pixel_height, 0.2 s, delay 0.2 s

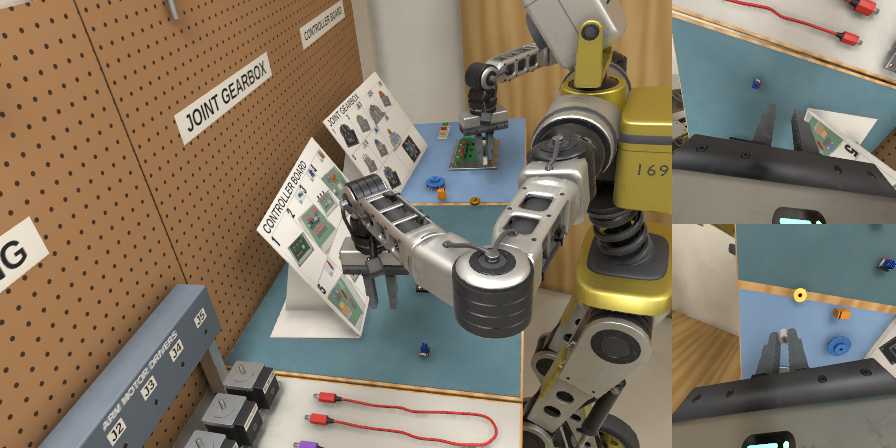R 283 610 1276, 0 100 0, -100 0 -8, 12. L -21 597 734, 0 100 0, -97 0 25, 24. Base. Camera 728, -9 50 86, 98 18 0

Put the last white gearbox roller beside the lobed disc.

R471169129500484500488 L382299132 B500500500
